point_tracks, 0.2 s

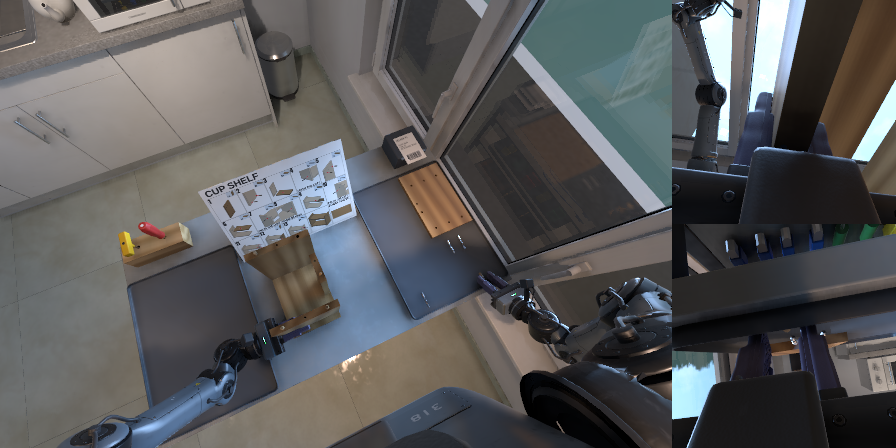R 488 178 940, -31 -45 84, -92 38 -13, 26. L -90 273 795, 91 -39 11, -41 -86 30, 20. Base. Camera 969, 0 -33 -94
0: (515.5, 302.9, 0.839)
1: (490.9, 274.9, 0.943)
2: (478.9, 280.6, 0.937)
10: (261.3, 341.0, 0.782)
11: (299.7, 315.0, 0.801)
12: (305.1, 329.1, 0.789)
base: (0.000, 0.000, 0.000)

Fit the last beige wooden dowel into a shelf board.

0: (515.2, 302.8, 0.839)
1: (489.8, 275.2, 0.943)
2: (479.4, 280.2, 0.937)
10: (261.0, 340.8, 0.780)
11: (300.9, 318.5, 0.798)
12: (303.6, 325.5, 0.791)
